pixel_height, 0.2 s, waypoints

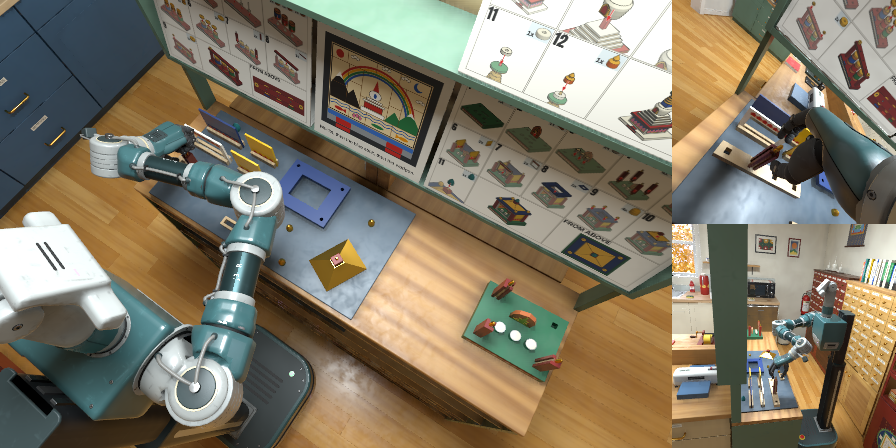R -428 878 576, 8 99 14, 52 -17 84, 36, tips 15 21 124, 23 72 125, 6 72 126, -10 40 66, -22 39 59. Base. Camera 1027, -4 92 39, 100 5 0

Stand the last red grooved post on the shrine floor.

R185152132500501500500t500500500r500500500l500500500 B500500500
